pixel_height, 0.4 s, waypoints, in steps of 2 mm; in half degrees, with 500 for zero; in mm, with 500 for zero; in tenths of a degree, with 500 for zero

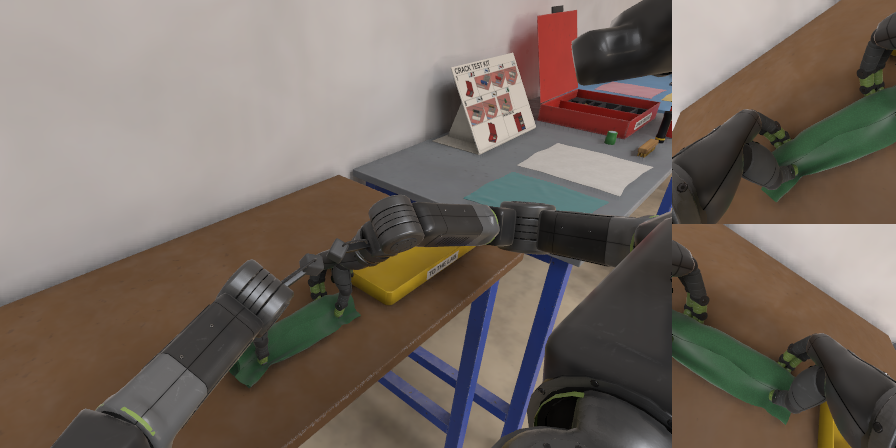R -15 529 634, -11 99 -11, -68 0 74, 25, tips 15 22 126, 24 62 124, 9 61 130, -10 43 55, -22 42 51. L -134 530 524, 12 99 10, 68 0 -74, 25, tips 15 -24 125, 24 -64 127, 6 -64 126, -10 -43 56, -22 -41 51. Base. Camera 1353, 0 50 87, 100 0 0

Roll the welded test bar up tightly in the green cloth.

R328294421500500500484t504541485i498489496m496473486r500500500l501499501 L252339420500500500484t504463486i497520493m499518492r500500500l501501501 B500500500
